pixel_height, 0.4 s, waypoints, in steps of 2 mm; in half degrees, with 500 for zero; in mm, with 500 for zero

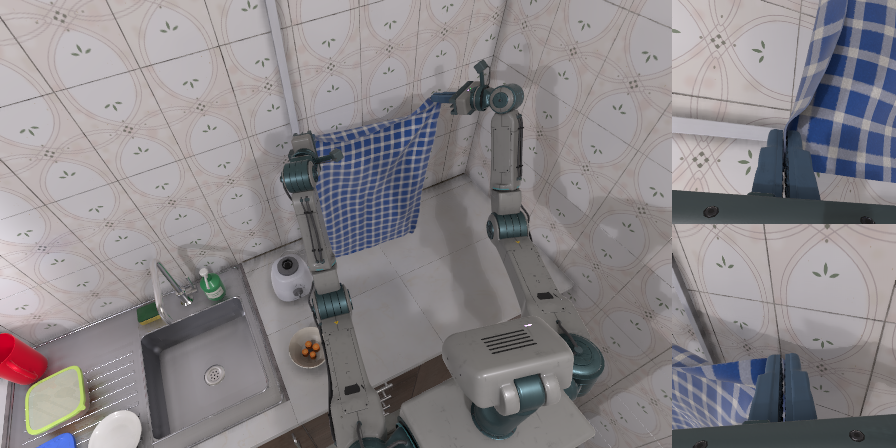R 248 687 1026, -74 31 59, 63 0 78, 2. L -121 686 862, 6 26 96, 14 95 -27, 2. Camera 2236, -6 77 63, 100 8 0

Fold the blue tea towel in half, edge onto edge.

R436096775500500500499 L311139775500500500498
